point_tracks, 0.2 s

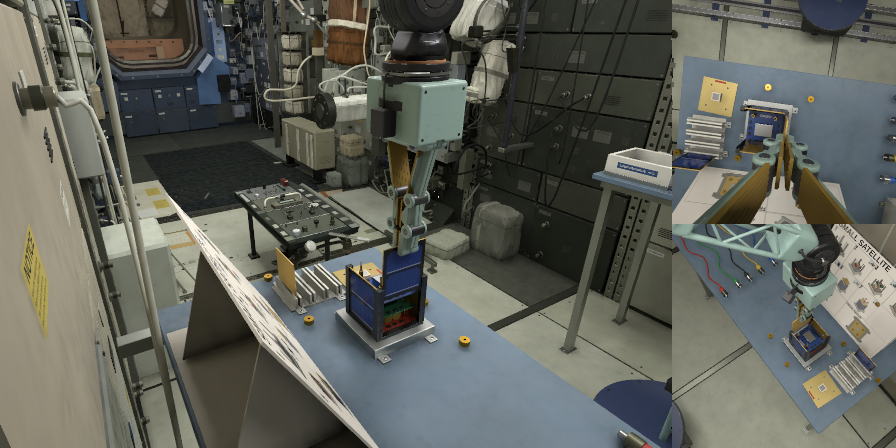R 109 24 686, 1 91 41, 50 35 -79, 1. Camera 1327, -1 -91 -42
0: (408.9, 164.0, 0.637)
1: (400.4, 235.7, 0.694)
2: (408.8, 240.8, 0.678)

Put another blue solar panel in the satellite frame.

0: (407.9, 182.3, 0.648)
1: (399.7, 251.4, 0.706)
2: (407.6, 256.6, 0.690)
